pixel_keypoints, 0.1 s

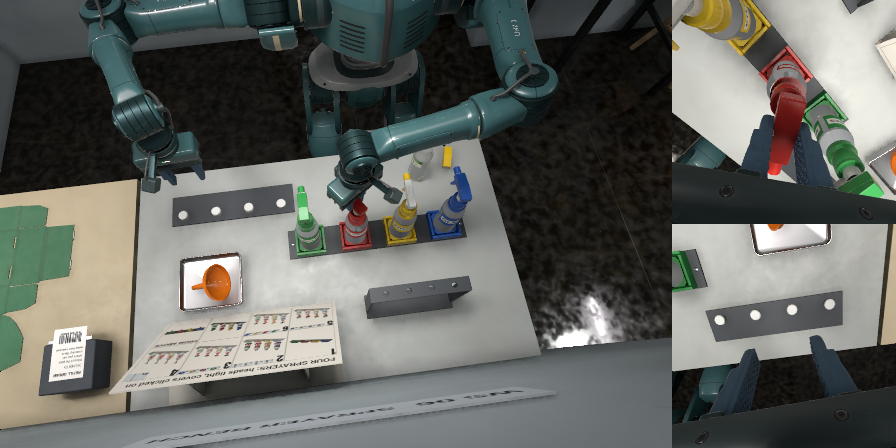R -316 -101 834, 2 34 94, -98 20 -6, 50. L 39 -50 866, 1 34 94, -74 64 -22, 21. Base. Camera 1021, -1 -34 -94

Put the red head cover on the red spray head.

R327383500 L518426496514468499520460494 B500500500
